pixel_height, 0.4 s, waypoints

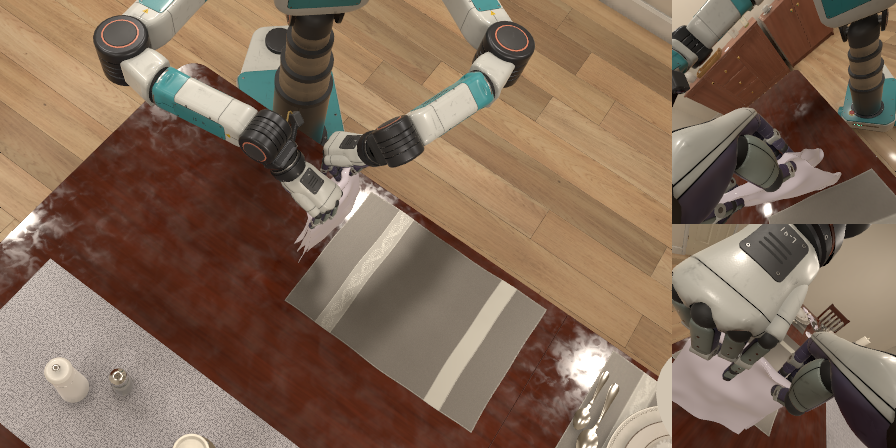R 135 1337 623, 10 99 -6, 86 -12 -49, 0, tips 15 36 122, 21 52 120, 4 49 124, -13 48 120, -28 50 106. L 182 1339 720, 10 99 -6, 86 -12 -50, 1, tips 14 -36 122, 21 -52 120, 4 -51 123, -13 -48 119, -28 -75 108. Camera 1557, 11 91 40, 99 -12 0

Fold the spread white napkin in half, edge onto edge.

R316203184493508489499t501512496i500494498m501494497r500500500 L342163182494507489499t501490497i500505498m500504498r500500500l500500500
